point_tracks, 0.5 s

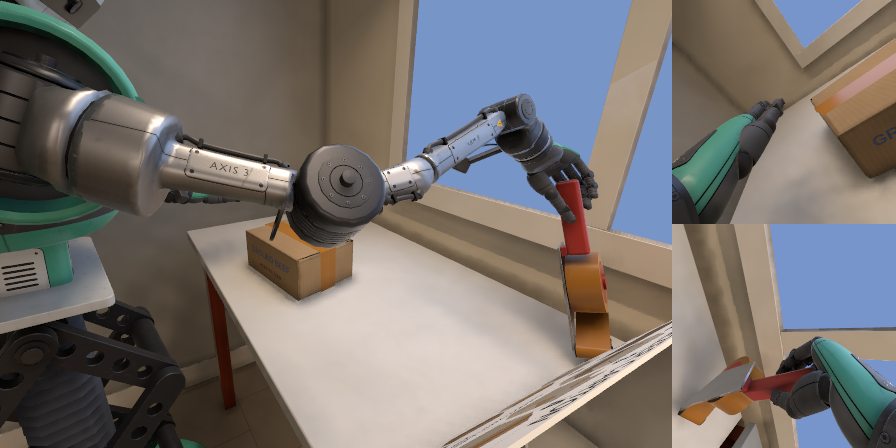R 410 -20 595, 50 86 -8, 59 -27 76, 16, tips 16 31 125, 21 62 125, 4 62 126, -13 54 120, -28 59 109. L -298 -15 959, 33 74 59, -65 63 -42, 30, tips 55 -104 74, 27 -143 96, 5 -154 102, -18 -145 97, -40 -123 85. Base. Camera 435, 1 -94 -34
0: (531.0, 154.1, 0.604)
1: (567.6, 214.5, 0.581)
2: (568.8, 209.4, 0.608)
3: (0.016, 0.031, 0.125)
4: (0.021, 0.062, 0.125)
5: (0.004, 0.062, 0.126)
6: (-0.013, 0.054, 0.120)
7: (-0.028, 0.059, 0.109)
10: (206.6, 183.6, 0.888)
11: (222.9, 223.3, 0.949)
12: (236.7, 212.4, 0.970)
13: (0.055, -0.104, 0.074)
14: (0.027, -0.143, 0.096)
15: (0.005, -0.154, 0.102)
16: (-0.018, -0.145, 0.097)
17: (-0.040, -0.123, 0.085)
base: (0.000, 0.000, 0.000)

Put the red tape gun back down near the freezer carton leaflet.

0: (514.9, 174.4, 0.635)
1: (554.2, 229.4, 0.610)
2: (555.7, 226.2, 0.626)
3: (0.016, 0.063, 0.111)
4: (0.020, 0.043, 0.118)
5: (0.004, 0.049, 0.120)
6: (-0.012, 0.051, 0.119)
10: (206.5, 183.8, 0.888)
11: (222.8, 223.5, 0.949)
12: (236.6, 212.5, 0.970)
14: (0.027, -0.144, 0.096)
16: (-0.017, -0.144, 0.097)
